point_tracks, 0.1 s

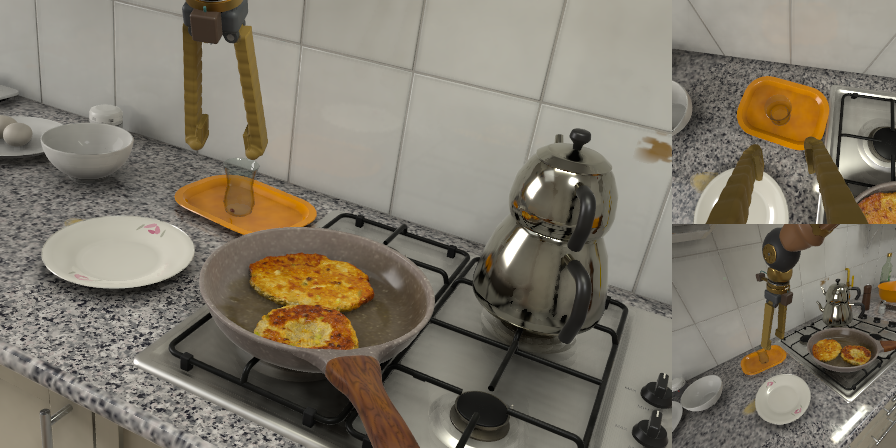R -155 -123 1042, -4 68 73, 98 17 -10, 61. Camera 1444, 11 -89 -45
0: (219.5, 65.6, 0.954)
1: (198.1, 131.8, 1.046)
2: (253.1, 141.0, 1.038)

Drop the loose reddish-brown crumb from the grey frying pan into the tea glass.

0: (217.2, 64.5, 0.945)
1: (189.1, 131.0, 1.038)
2: (258.0, 142.3, 1.028)
